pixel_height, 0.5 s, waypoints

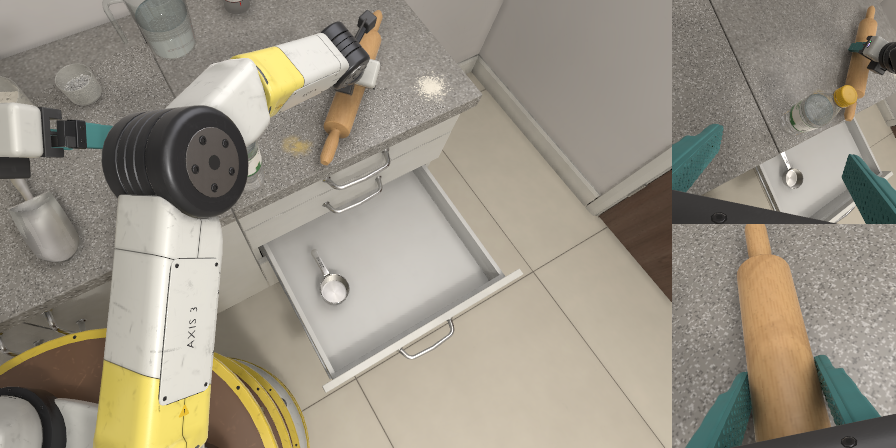R 66 711 630, 17 81 56, 96 0 -29, 56. L -279 449 289, 32 82 47, 95 -27 -17, 110. Camera 1150, 3 93 37, 100 -3 0

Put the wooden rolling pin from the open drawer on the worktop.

R354076439500500500507 L098139701
